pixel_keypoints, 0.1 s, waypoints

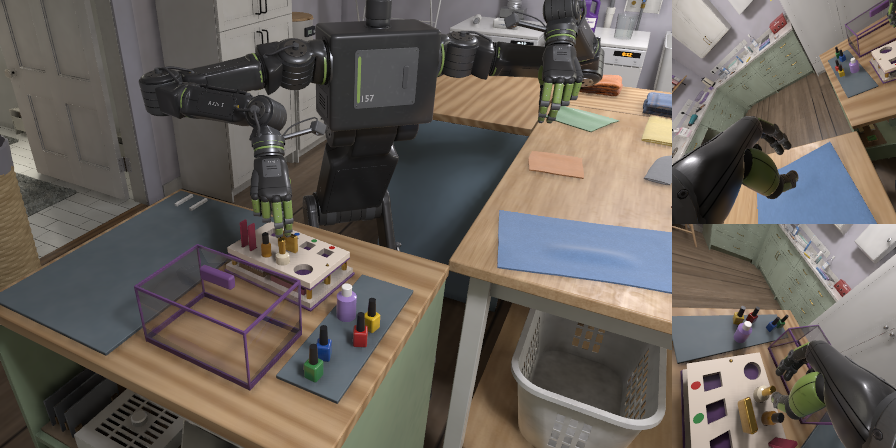R -107 3 1085, 0 87 49, 15 49 -86, 24, tips 15 28 124, 24 66 125, 6 67 126, -10 40 66, -22 39 60. L 443 -236 1162, -1 87 49, 17 -49 86, 32, tips 15 -23 124, 24 -70 125, 7 -70 125, -10 -41 66, -21 -39 60. Base. Camera 698, 1 -87 -50

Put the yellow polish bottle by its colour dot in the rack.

R444420498446494500448512496t500500500i500501500m500500500r500500500l500500500 L717248500704328500708339500t500500500i500501500m500501500r500500500l500500500 B501500500
